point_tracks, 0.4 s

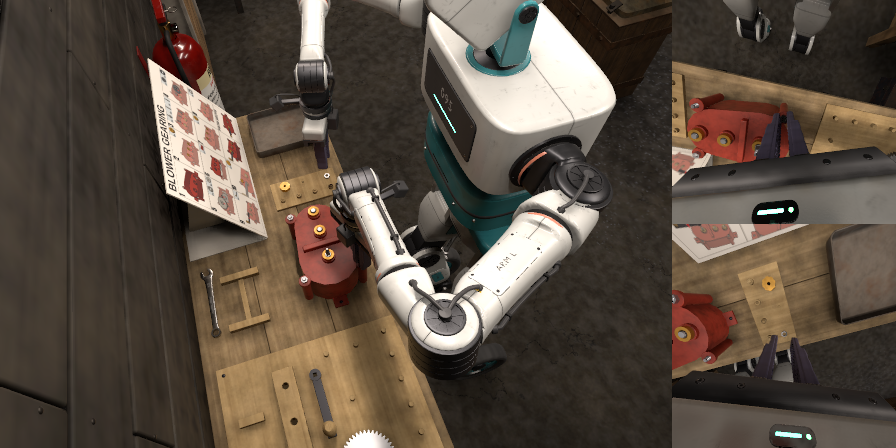R -31 -160 1190, 7 53 85, 13 -85 52, 24. L 55 75 1020, 7 52 85, 61 65 -45, 12. Base. Camera 1824, -7 -53 -85
0: (317.8, 123.7, 1.088)
1: (321.3, 164.9, 1.179)
2: (323.8, 151.0, 1.201)
10: (359.6, 229.6, 0.918)
11: (366.0, 263.9, 1.013)
12: (356.4, 253.5, 1.028)
base: (0.000, 0.000, 0.000)

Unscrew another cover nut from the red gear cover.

0: (309.7, 119.3, 1.069)
1: (307.4, 158.1, 1.166)
2: (323.3, 150.4, 1.176)
10: (359.7, 229.4, 0.919)
11: (365.9, 258.5, 1.020)
12: (356.3, 258.7, 1.021)
